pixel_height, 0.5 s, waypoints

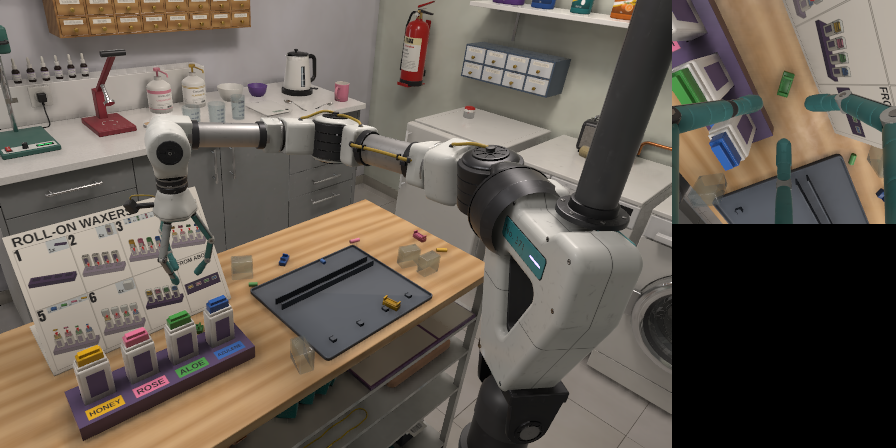R -297 635 871, 0 100 1, 22 -1 98, 45, tips 0 -29 199, 25 14 199, -25 14 199. Base. Camera 811, 3 49 87, 100 -6 0

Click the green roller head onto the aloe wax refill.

R191308062500474500501t500500500i500500500m500500500 B500500500
